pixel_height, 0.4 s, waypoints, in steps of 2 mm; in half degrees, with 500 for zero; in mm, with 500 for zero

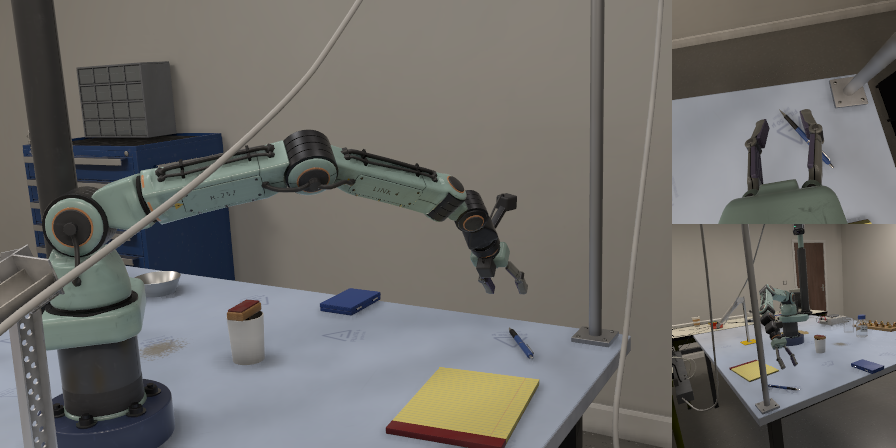R 253 366 1206, 37 74 56, 88 -8 -47, 42. Camera 1211, -1 20 98, 100 6 0

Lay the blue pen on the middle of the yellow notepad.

R515305410508497506500
